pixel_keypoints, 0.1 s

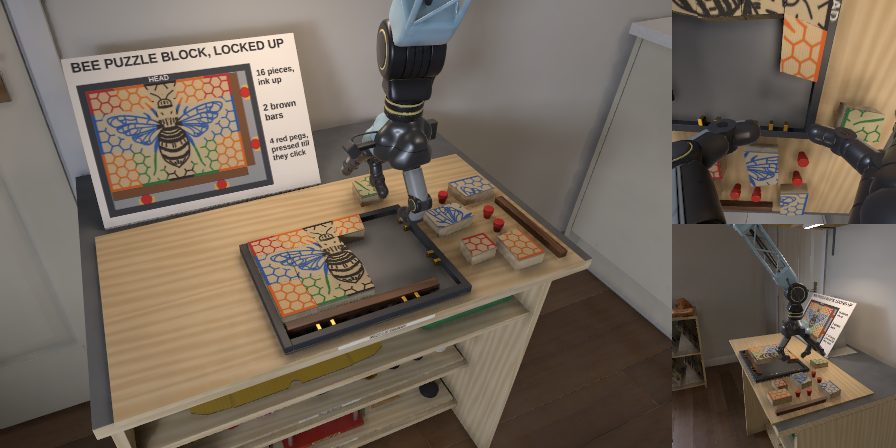R 100 -33 898, -2 78 63, -44 -57 69, 50, tips 0 -37 159, 30 121 160, 0 36 162, -30 119 161. Camera 591, 1 -79 -62

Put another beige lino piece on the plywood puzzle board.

R529385490535494487516459492t500500499i500503498m500500500r500505497
